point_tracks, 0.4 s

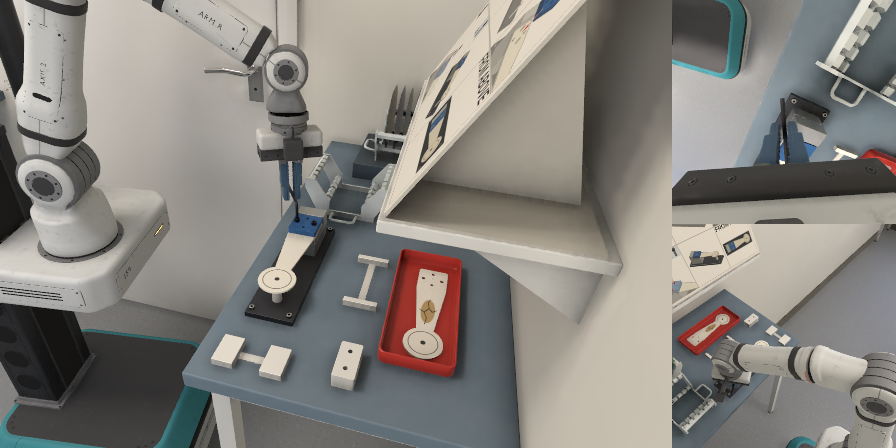R -84 -59 886, -1 89 46, 96 -12 25, 9. Camera 553, 4 -82 -57
0: (288.1, 128.7, 0.830)
1: (282.6, 192.2, 0.882)
2: (297.9, 190.7, 0.889)

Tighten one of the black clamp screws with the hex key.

0: (289.5, 128.7, 0.830)
1: (286.0, 191.8, 0.884)
2: (296.6, 190.9, 0.888)
